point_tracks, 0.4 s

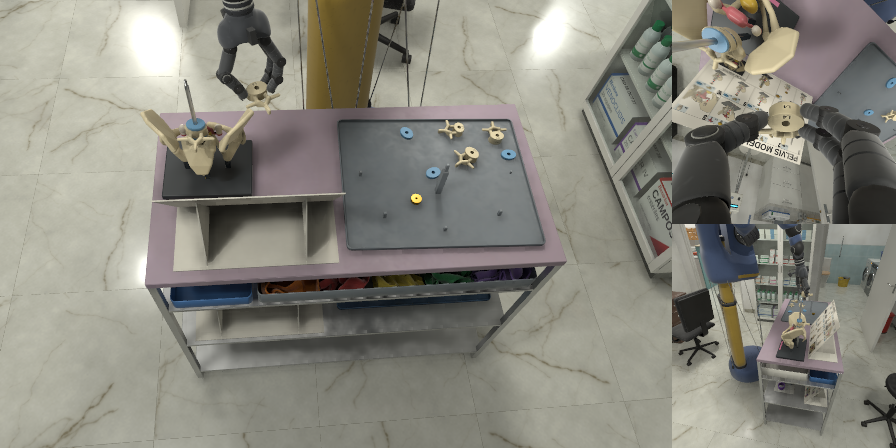R -180 -306 1234, 6 68 73, 85 -42 31, 40, tips 0 -31 176, 15 30 178, -15 31 178. Base. Camera 2159, 6 -50 -86
0: (244.0, 35.1, 1.146)
1: (241.8, 89.8, 1.225)
2: (265.8, 80.6, 1.243)
3: (0.000, -0.031, 0.176)
4: (0.015, 0.030, 0.178)
5: (-0.015, 0.031, 0.178)
base: (0.000, 0.000, 0.000)

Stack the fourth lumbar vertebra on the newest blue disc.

0: (202.0, 14.1, 1.107)
1: (201.3, 70.9, 1.185)
2: (222.2, 67.7, 1.194)
3: (0.000, -0.021, 0.173)
4: (0.015, 0.021, 0.176)
5: (-0.015, 0.022, 0.176)
